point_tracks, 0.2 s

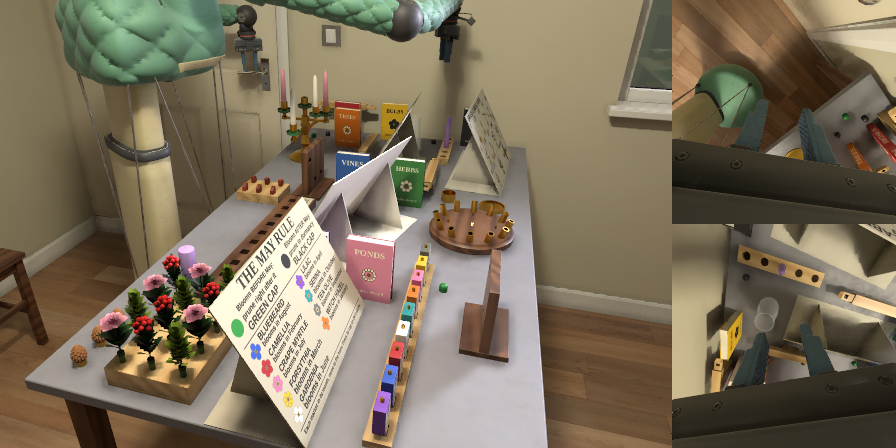R 411 -628 1968, -2 88 47, 23 46 -86, 36. L -368 -668 2231, 0 88 47, 96 -13 24, 36. Base. Camera 750, 0 -88 -47
0: (447.5, 23.3, 1.912)
1: (440.6, 55.7, 1.992)
2: (446.7, 58.4, 1.944)
10: (247.0, 37.8, 2.175)
11: (255.8, 66.8, 2.238)
12: (242.7, 67.6, 2.224)
base: (0.000, 0.000, 0.000)

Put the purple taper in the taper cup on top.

0: (455.8, 30.5, 1.928)
1: (449.2, 62.3, 2.009)
2: (455.5, 65.1, 1.960)
